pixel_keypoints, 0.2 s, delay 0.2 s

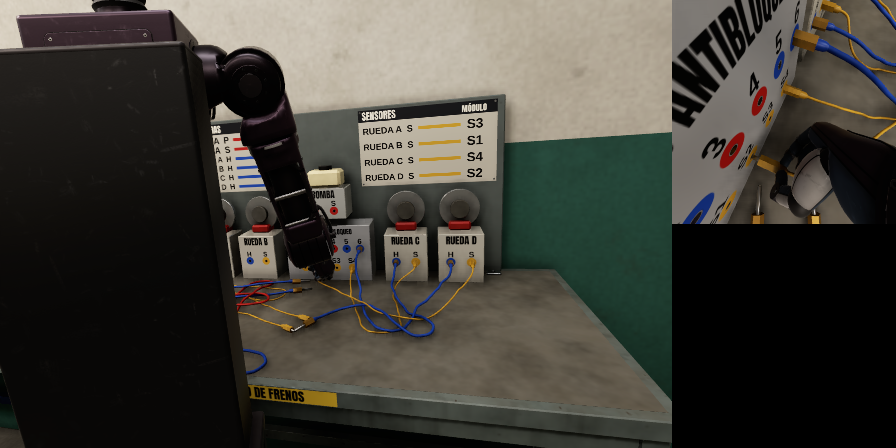R -56 153 1120, -37 62 69, 81 58 -9, 0, tips 14 29 90, 16 46 92, 6 38 53, -8 36 47, -18 35 43. Base. Camera 423, -7 -97 -22

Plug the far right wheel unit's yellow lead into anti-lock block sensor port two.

R495541500478574500482578501t502509496i502492495m500500500r500500501l500500500 B500500500
